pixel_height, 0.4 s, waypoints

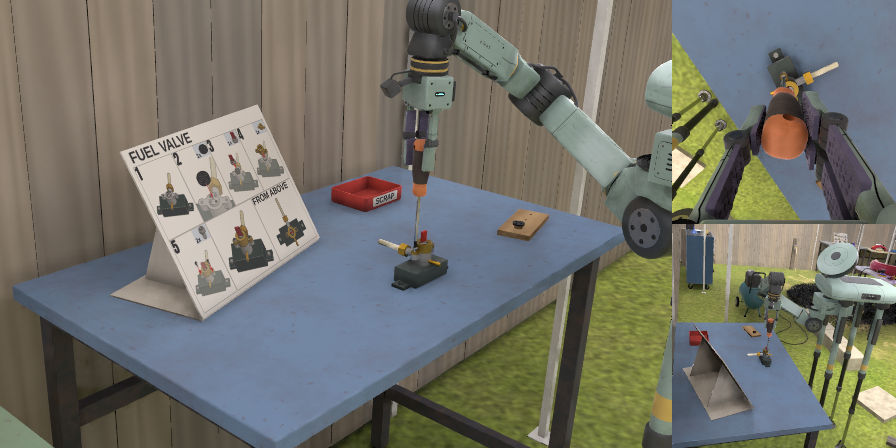R 164 392 1391, 0 100 0, -39 -1 92, 32. Base. Camera 631, 1 35 94, 100 -3 0

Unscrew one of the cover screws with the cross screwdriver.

R421157237500406500468 B500500500
